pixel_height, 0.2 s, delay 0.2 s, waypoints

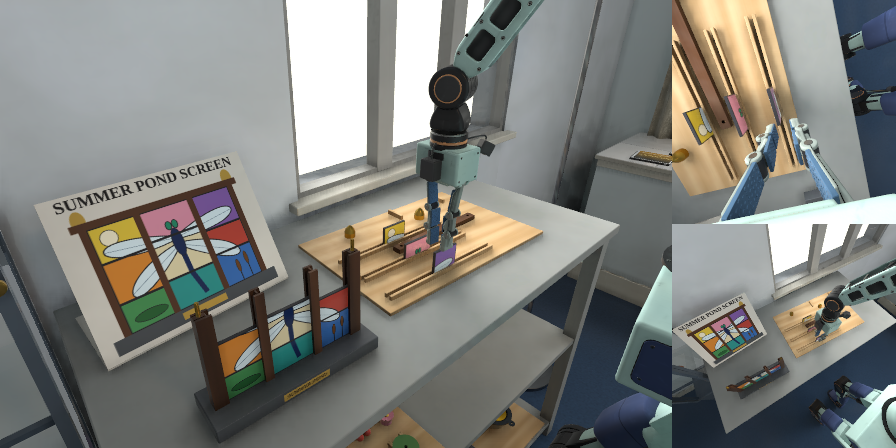R 189 400 716, 0 100 0, 59 -1 -81, 22. Base. Camera 504, -1 46 89, 100 3 0

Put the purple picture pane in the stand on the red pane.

R444238086500500500500 B500500500
